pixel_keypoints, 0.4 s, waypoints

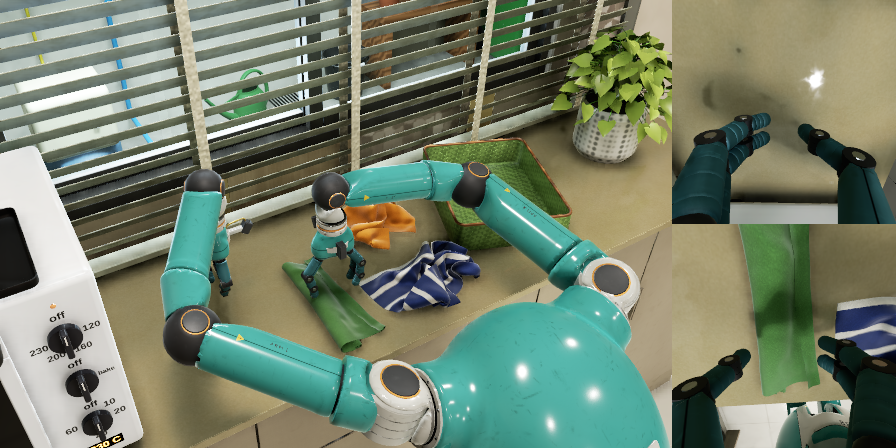R -4 124 1420, 2 79 61, 87 -31 37, 74, tips 0 -46 145, 12 45 147, -12 45 147. L -236 118 1384, 1 78 63, 47 55 -69, 30, tips 0 24 146, 12 -23 147, -12 -23 146. Base. Camera 1055, -1 -78 -62

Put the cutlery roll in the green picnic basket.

R488516508469594508511570509t500500500i500500500m500500500 L360529483369611480369583487t500501500i500500500m500500501
